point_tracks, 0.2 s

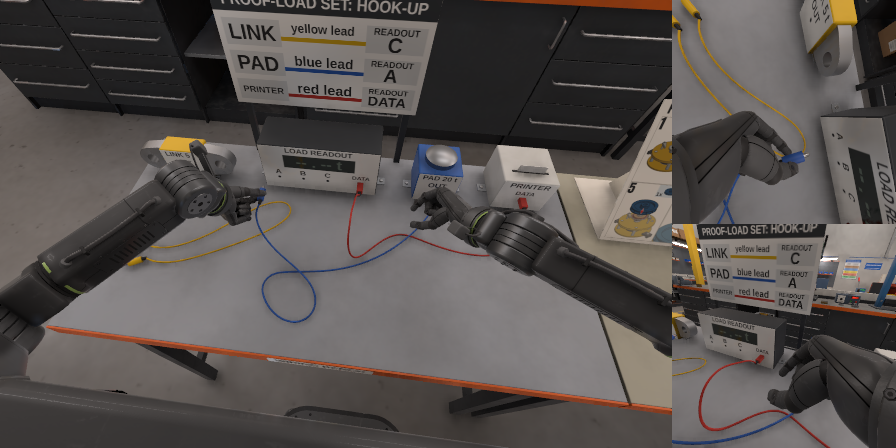R 151 -16 616, -60 27 75, 11 -90 41, 12, tips 13 22 104, 13 56 105, 5 36 62, -9 34 55, -18 32 50. L -165 -58 686, 71 -19 68, 57 -41 -71, 3, tips 12 -27 105, 14 -49 105, 6 -37 56, -8 -35 49, -18 -35 45. Base. Head 7 56. Camera 1487, 0 -56 -83
0: (472.8, 192.9, 0.526)
1: (414.5, 222.0, 0.609)
2: (414.7, 207.2, 0.622)
3: (0.013, 0.022, 0.104)
4: (0.013, 0.056, 0.105)
5: (0.005, 0.036, 0.062)
6: (-0.009, 0.034, 0.055)
7: (-0.018, 0.032, 0.050)
10: (201.1, 204.2, 0.605)
11: (259.5, 193.0, 0.678)
12: (255.0, 198.2, 0.695)
13: (0.012, -0.027, 0.105)
14: (0.014, -0.049, 0.105)
15: (0.006, -0.037, 0.056)
16: (-0.008, -0.035, 0.049)
17: (-0.018, -0.035, 0.045)
base: (0.000, 0.000, 0.000)
head: (0.119, 0.970)

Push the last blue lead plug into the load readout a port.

0: (473.1, 193.0, 0.526)
1: (414.8, 222.1, 0.609)
2: (414.9, 207.2, 0.622)
5: (0.005, 0.037, 0.062)
10: (205.5, 204.2, 0.618)
11: (261.9, 193.7, 0.692)
12: (258.1, 198.0, 0.707)
13: (0.013, -0.033, 0.103)
14: (0.014, -0.043, 0.104)
15: (0.006, -0.037, 0.055)
17: (-0.018, -0.035, 0.044)
